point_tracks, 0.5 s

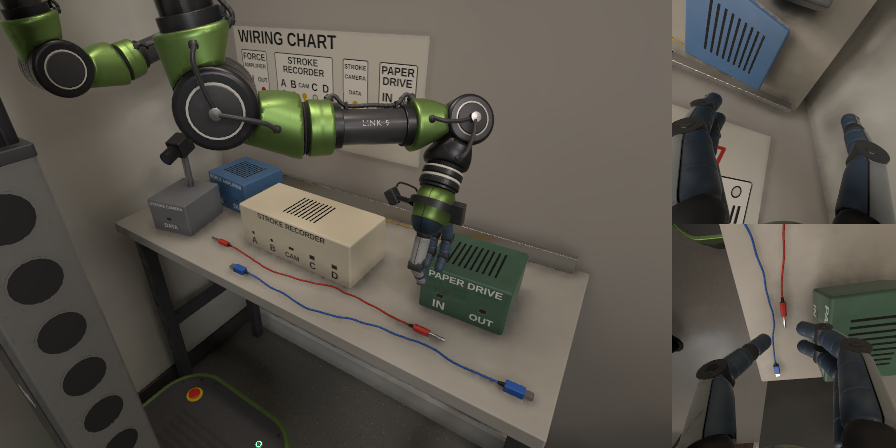R 151 74 671, 3 85 53, 57 -45 69, 28, tips 0 -23 145, 12 22 147, -12 22 147. L -352 -313 1126, 9 74 67, -97 -9 22, 126, tips 0 75 145, 12 -74 147, -12 -74 147. Base. Camera 561, -2 -85 -52
0: (433.3, 204.3, 0.608)
1: (420.5, 275.7, 0.654)
2: (432.4, 260.4, 0.687)
3: (0.000, -0.023, 0.145)
4: (0.012, 0.022, 0.147)
5: (-0.012, 0.022, 0.147)
10: (194.1, 66.9, 1.045)
11: (184.3, 109.3, 1.142)
12: (232.1, 110.6, 1.110)
13: (0.000, 0.075, 0.145)
14: (0.012, -0.074, 0.147)
15: (-0.012, -0.074, 0.147)
base: (0.000, 0.000, 0.000)

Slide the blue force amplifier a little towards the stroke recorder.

0: (433.3, 204.3, 0.608)
1: (420.4, 275.7, 0.654)
2: (432.4, 260.4, 0.688)
3: (0.000, -0.024, 0.146)
10: (200.3, 92.8, 1.133)
11: (191.9, 128.9, 1.234)
12: (225.2, 139.2, 1.164)
base: (0.000, 0.000, 0.001)
